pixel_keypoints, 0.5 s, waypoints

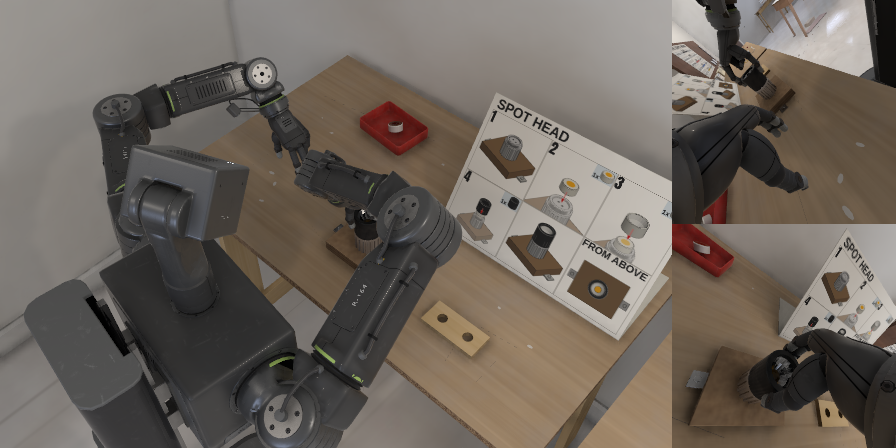R 63 -10 1391, 5 65 76, 93 -31 21, 54, tips 14 6 105, 20 73 105, 5 72 105, -8 36 48, -19 35 43. L -99 -132 1538, 4 66 75, -65 -56 52, 64, tips 12 -1 105, 20 -77 105, 5 -78 105, -8 -34 55, -18 -33 50. Base. Camera 1156, -5 -65 -76

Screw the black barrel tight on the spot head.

R530428500520515487542467513t499490500i500511500m500512500r500499504l500499503 L448345500441392501467424499t500500500i500500500m500500500r500500500l500500499 B500500500
